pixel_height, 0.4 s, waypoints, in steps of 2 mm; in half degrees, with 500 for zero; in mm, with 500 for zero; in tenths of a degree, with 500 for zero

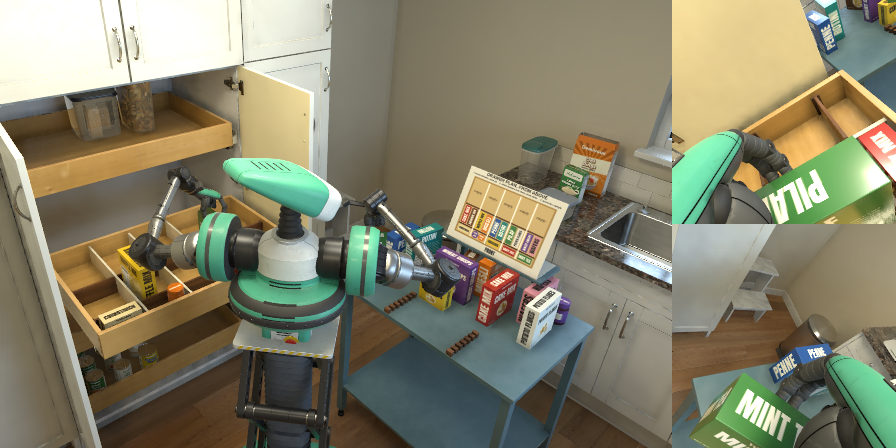R 161 1030 1697, 1 100 0, 12 0 99, 43, tips 15 18 124, 23 76 125, 6 76 125, -10 43 56, -22 42 51. L -413 1029 1776, 8 99 -11, -74 -1 -67, 46, tips 15 -14 125, 24 -75 126, 7 -76 126, -10 -43 56, -22 -41 51. Base. Camera 2153, 2 50 86, 100 -4 0

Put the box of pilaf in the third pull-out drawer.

R369233562500500500485t505542485i498477494m499479493r500500500l500500500 L215231530500500499485t505456485i497524494m499522493r500500500l500500500 B500500500
